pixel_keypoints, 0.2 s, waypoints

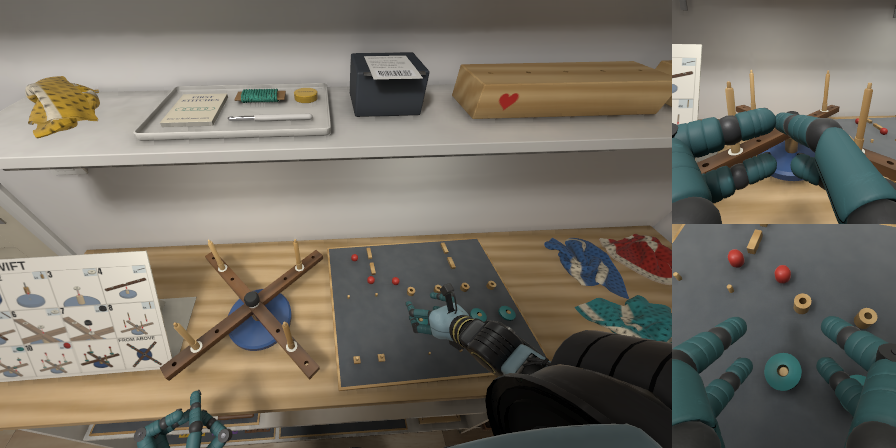R 221 210 699, -26 -3 96, 94 -25 25, 54, tips 19 -35 131, 19 35 131, -19 35 131, -19 -34 131. L -233 292 458, 3 -82 57, 100 2 -2, 0, tips 1 0 133, 19 -13 105, -19 -13 106, -19 13 105. Base. Head -24 46. Camera 725, 0 -70 -72

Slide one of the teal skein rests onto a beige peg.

R615653516573633517596621512t500500500i500500500m500500500r500500500 L332887500367763500352762500t500500500i500500500m500500500r500500500 B500500500
